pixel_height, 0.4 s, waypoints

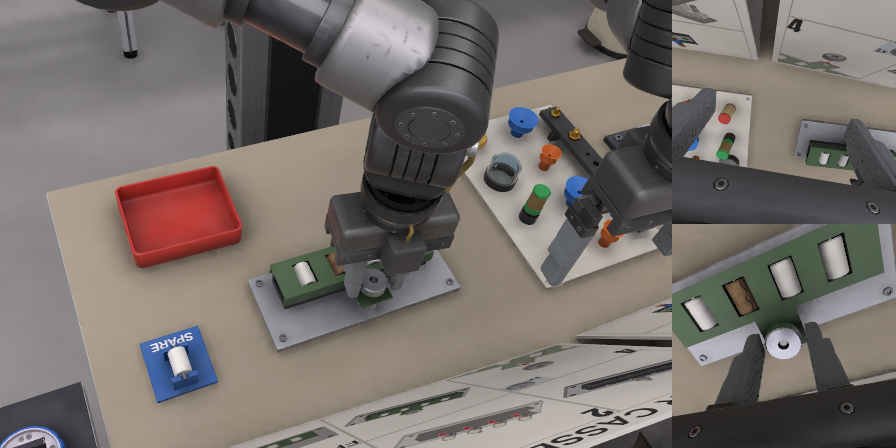R 108 580 382, 0 100 0, 96 0 26, 36. L 298 457 344, 0 100 0, -94 0 -33, 110. Camera 635, 9 79 61, 99 -12 0

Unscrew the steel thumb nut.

R373279056500500500464 L612253178
